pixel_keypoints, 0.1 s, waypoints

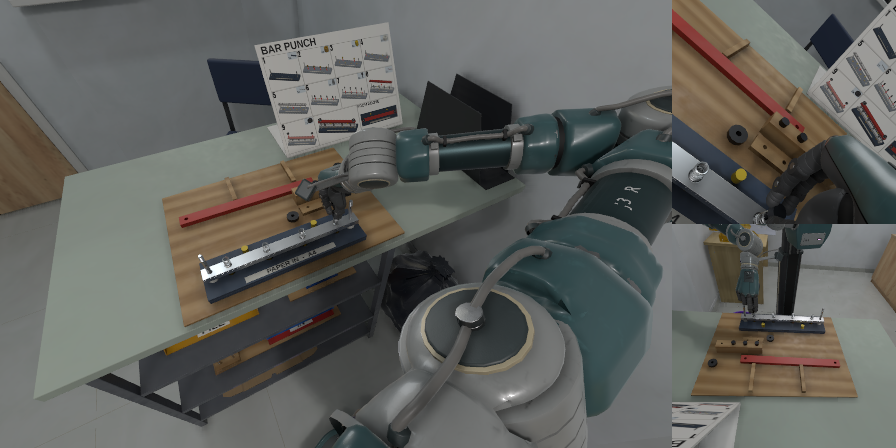R -1 -28 625, 4 65 76, -47 -66 59, 6, tips 14 37 125, 24 56 125, 6 58 126, -10 43 56, -22 42 51. Base. Camera 1348, 0 -65 -76

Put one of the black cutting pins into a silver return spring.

R496416511500487512497477506t502514495i499495498m500492496r500500500l500500500 B500500500
